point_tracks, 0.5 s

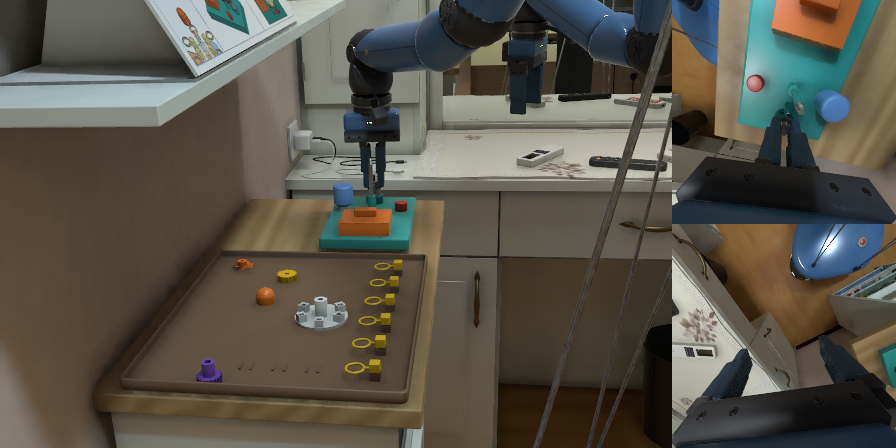R 366 -234 1533, 5 94 34, -48 32 -81, 94. L 67 -79 1410, 5 94 34, -100 1 10, 13. Base. Camera 481, -5 -94 -34
0: (527.5, 37.8, 1.492)
1: (533.4, 95.6, 1.580)
2: (516.4, 107.3, 1.487)
10: (370.8, 111.4, 1.370)
11: (363.6, 178.5, 1.412)
12: (382.4, 178.1, 1.409)
base: (0.000, 0.000, 0.000)

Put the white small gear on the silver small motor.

0: (527.5, 37.7, 1.492)
1: (533.4, 95.4, 1.580)
2: (516.3, 107.1, 1.487)
10: (370.6, 110.5, 1.370)
11: (359.1, 177.8, 1.412)
12: (386.4, 177.2, 1.408)
